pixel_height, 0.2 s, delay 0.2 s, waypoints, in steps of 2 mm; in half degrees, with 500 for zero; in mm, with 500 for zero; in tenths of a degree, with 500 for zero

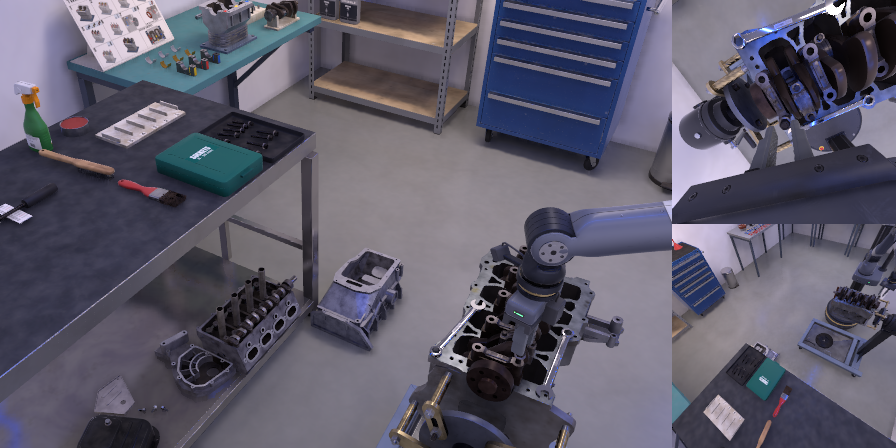R 328 815 774, 0 100 0, 64 0 77, 22. Base. Camera 1864, 1 60 80, 100 -2 0

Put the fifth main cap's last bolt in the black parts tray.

R522341525500596500500 B500501500
